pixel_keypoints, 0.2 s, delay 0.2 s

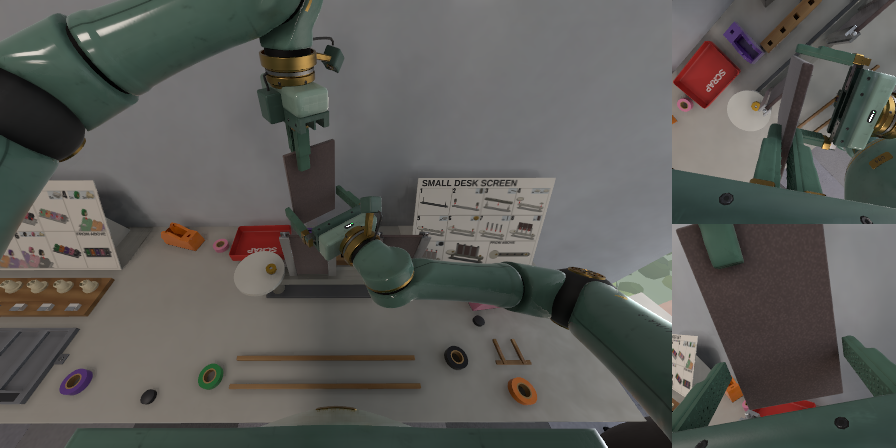R -39 -44 460, -58 -59 56, 81 -42 40, 110. L -60 -109 385, -1 68 73, 58 60 -55, 7. Base. Head 0 47. Camera 670, 0 -68 -73

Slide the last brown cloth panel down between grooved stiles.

R521529480 L455285500467409505462400495
